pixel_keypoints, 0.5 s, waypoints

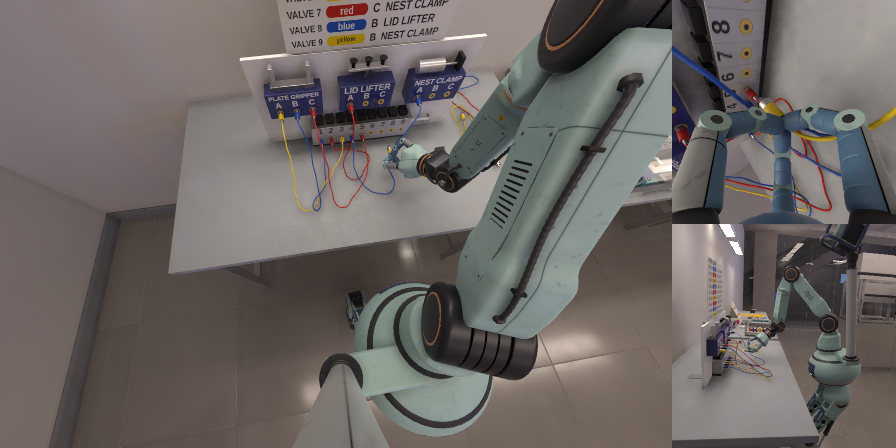R 180 -218 728, -40 -39 83, -17 92 35, 1, tips 0 -8 130, 9 2 133, -8 3 133. Base. Head -9 68. Camera 661, 0 -37 -93

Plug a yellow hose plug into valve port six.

R559394569539385561538390556t500506497i486494489m514494490 B500500500
